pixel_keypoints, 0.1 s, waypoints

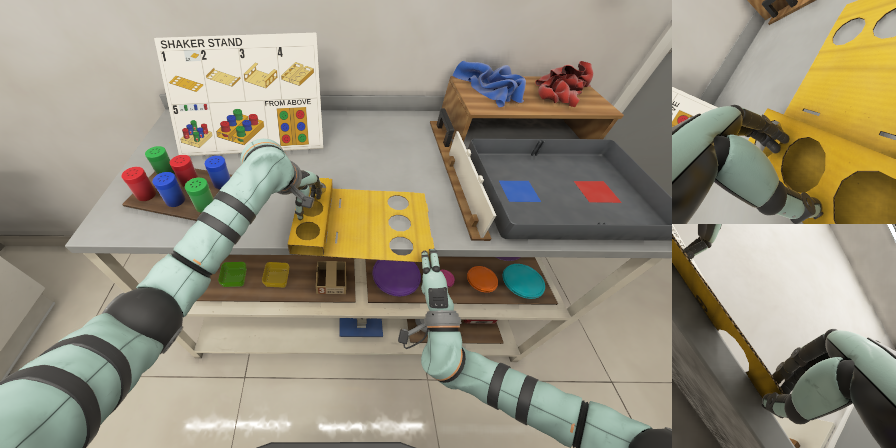R 196 74 656, 12 -56 82, -17 -83 -54, 7, tips 13 29 104, 18 49 105, 4 48 105. L -62 -44 701, 0 65 76, -44 68 -58, 61, tips 13 -2 105, 18 -76 106, 3 -75 105. Base. Head 0 42. Camera 1368, 0 -66 -75

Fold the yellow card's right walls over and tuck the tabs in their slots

R598614500590555498590545503t500504500i500494500m500495500 L468414512466487519478463500t501482499i499511500m500506500 B500500500 E497498
